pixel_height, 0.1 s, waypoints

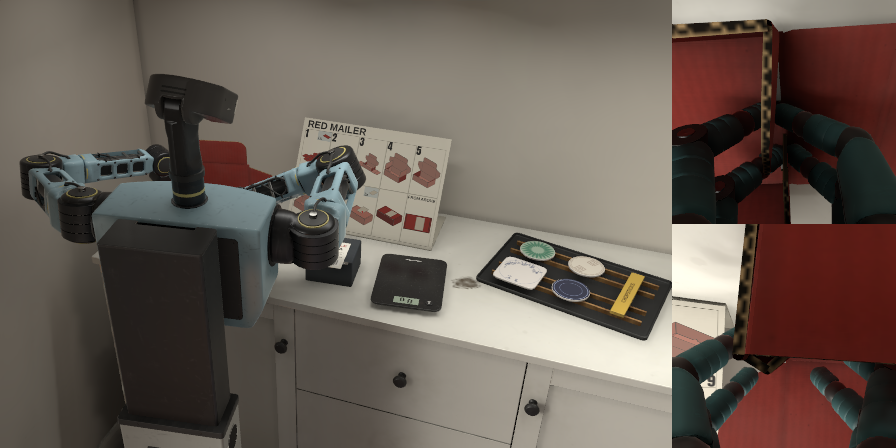R -222 982 1684, 13 56 82, -99 7 11, 44, tips 19 -28 131, 19 32 131, -19 29 131, -19 -29 131. L -442 1040 1689, 0 100 2, -99 -1 16, 0, tips 18 -1 126, 19 -14 128, -19 -5 129, -19 8 130. Base. Camera 1056, 1 51 86, 100 -1 0

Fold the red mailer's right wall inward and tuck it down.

R248214074504499500484t500501500i500494499m500500500r500499500 L168234006498500500500t500486491i500516494m500528482r500469480 B500500500
